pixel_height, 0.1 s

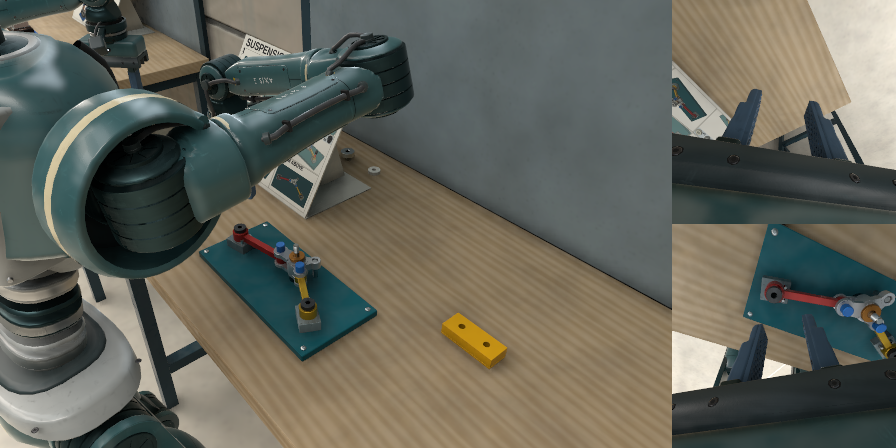R -178 534 845, 0 100 0, 96 0 -28, 38. L -413 435 1013, 0 100 0, -99 0 10, 46. Base. Camera 687, 0 59 81, 100 1 0

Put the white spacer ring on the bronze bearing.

R238188153500500500500 L124099252 B495506466
